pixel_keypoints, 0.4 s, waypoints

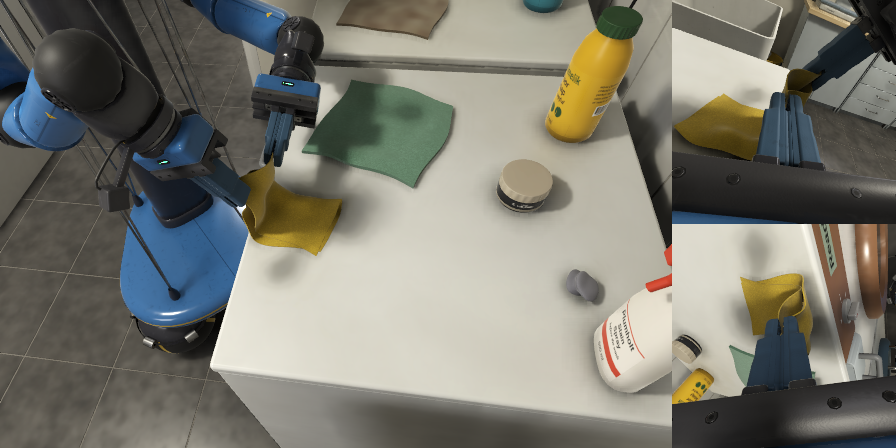R -130 -40 599, 52 48 71, -82 4 57, 3. L -87 -99 647, -13 88 -45, -99 -17 -3, 2. Camera 554, -5 -57 -82

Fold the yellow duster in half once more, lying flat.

R364376466430462489413460488 L460295471449403491461407501
